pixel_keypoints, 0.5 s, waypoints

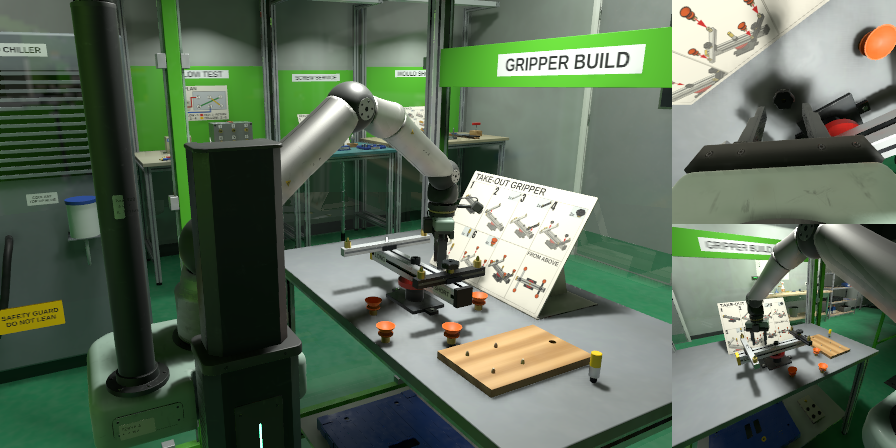R 265 94 1352, 1 97 26, -5 26 -97, 52. Base. Camera 518, -1 -97 -26

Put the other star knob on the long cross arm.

R603516510599576510603590511 B500500500
